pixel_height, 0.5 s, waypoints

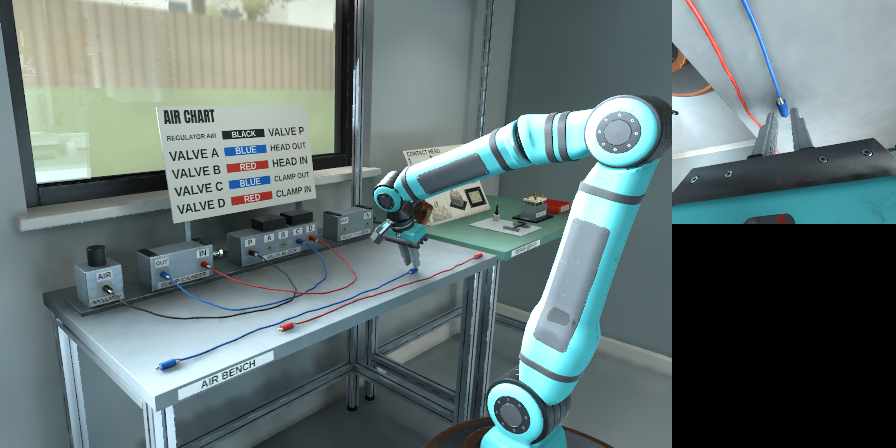R 211 448 1335, 29 92 28, -70 0 71, 19. Camera 483, 0 25 97, 100 -1 0

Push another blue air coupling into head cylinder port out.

R411267016500499500500
